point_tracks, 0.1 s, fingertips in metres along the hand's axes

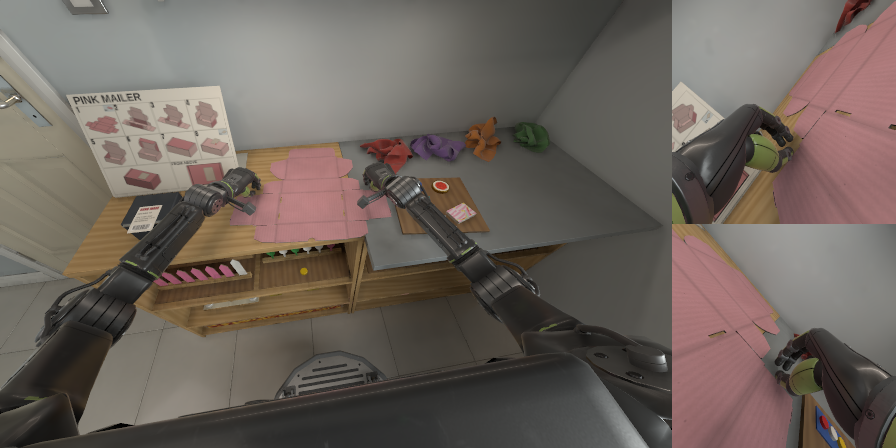R 119 -134 770, -1 19 98, -35 -92 17, 5, tips 14 39 123, 24 59 125, 6 60 126, -10 40 66, -21 39 60. L -276 -114 753, -2 18 98, -31 93 -18, 6, tips 15 -39 123, 24 -59 125, 6 -59 126, -10 -40 66, -21 -39 60. Base. Head -8 52. Camera 541, 0 -62 -79
0: (376.1, 169.4, 0.652)
1: (371.0, 187.4, 0.767)
2: (368.2, 180.9, 0.772)
3 thumb: (0.014, 0.039, 0.123)
4 index: (0.024, 0.059, 0.125)
5 middle: (0.006, 0.060, 0.126)
6 ring: (-0.010, 0.040, 0.066)
7 little: (-0.021, 0.039, 0.060)
10: (238.3, 175.0, 0.635)
11: (251.4, 192.5, 0.751)
12: (254.3, 185.5, 0.756)
13 thumb: (0.015, -0.039, 0.123)
14 index: (0.024, -0.059, 0.125)
15 middle: (0.006, -0.059, 0.126)
16 ring: (-0.010, -0.040, 0.066)
17 little: (-0.021, -0.039, 0.060)
base: (0.000, 0.000, 0.000)
head: (-0.141, 0.906)

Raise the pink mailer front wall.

0: (378.0, 174.7, 0.641)
1: (372.7, 193.7, 0.756)
2: (368.5, 184.6, 0.762)
3 thumb: (0.016, 0.029, 0.126)
4 index: (0.024, 0.060, 0.125)
5 middle: (0.006, 0.060, 0.125)
7 little: (-0.021, 0.039, 0.059)
10: (237.2, 183.0, 0.620)
11: (249.8, 201.2, 0.734)
12: (253.5, 191.6, 0.741)
13 thumb: (0.016, -0.030, 0.125)
14 index: (0.024, -0.059, 0.126)
15 middle: (0.006, -0.059, 0.125)
16 ring: (-0.010, -0.041, 0.066)
17 little: (-0.021, -0.039, 0.059)
